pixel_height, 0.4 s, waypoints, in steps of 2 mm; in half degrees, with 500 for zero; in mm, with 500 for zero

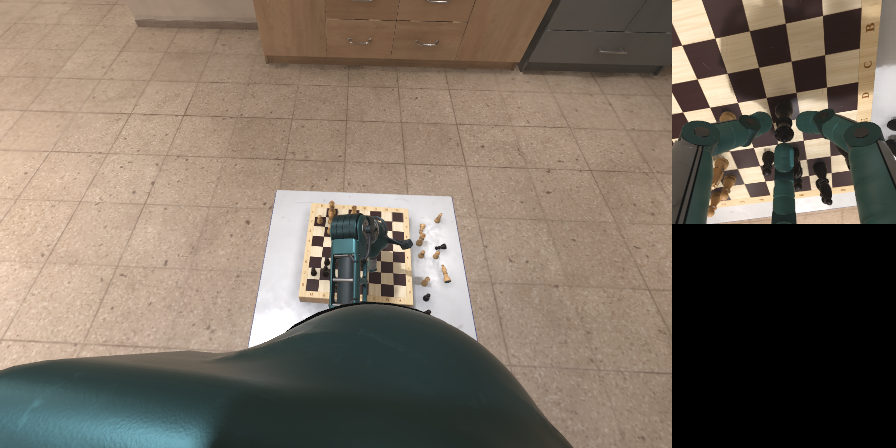R 76 762 353, 0 100 0, -70 0 -71, 26, tips 0 -21 152, 18 11 153, -18 11 153. Camera 1264, 0 86 51, 100 0 0

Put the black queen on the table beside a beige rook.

R363258247501500500498t500502500i498498500m503499500
